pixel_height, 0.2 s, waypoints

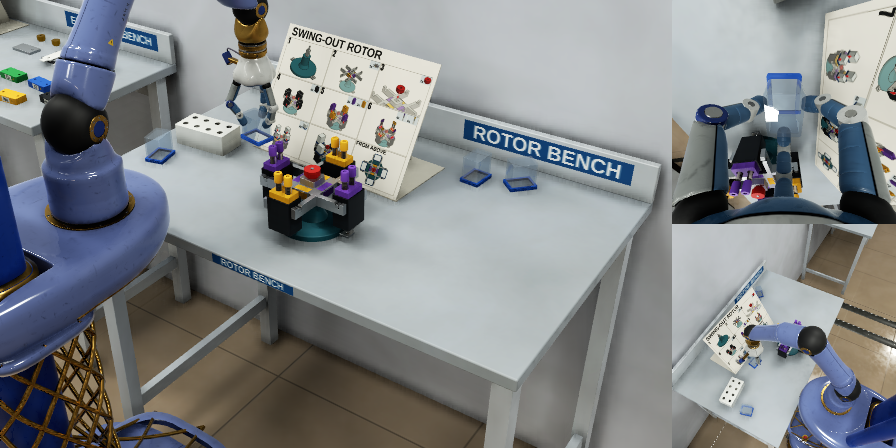R -177 809 1726, 0 100 2, 97 -1 25, 42, tips 0 -29 146, 25 15 146, -25 14 146. Base. Camera 943, 0 53 85, 100 1 0

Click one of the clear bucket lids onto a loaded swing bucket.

R261101202499556501486t500516494i480488490m520489491 B500500500
